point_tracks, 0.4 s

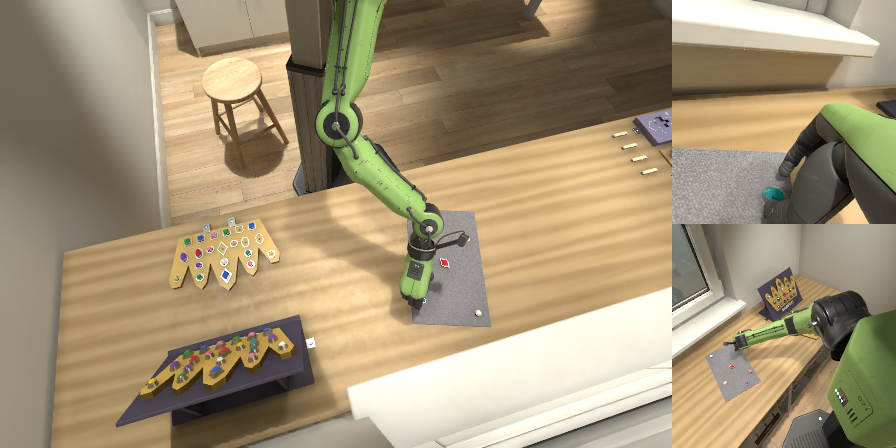R 219 186 849, 26 55 80, -45 80 -40, 15, tips 15 26 124, 15 68 125, 6 44 74, -10 40 66. Base. Camera 882, 0 -42 -91
0: (417.9, 276.5, 0.753)
1: (423.3, 290.1, 0.856)
2: (418.5, 302.3, 0.842)
3: (0.015, 0.026, 0.124)
4: (0.015, 0.068, 0.125)
5: (0.006, 0.044, 0.074)
6: (-0.010, 0.040, 0.066)
base: (0.000, 0.000, 0.000)

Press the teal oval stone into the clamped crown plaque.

0: (416.9, 279.1, 0.765)
1: (421.9, 291.7, 0.868)
2: (417.6, 302.7, 0.856)
3: (0.015, 0.028, 0.124)
4: (0.015, 0.065, 0.125)
5: (0.006, 0.043, 0.074)
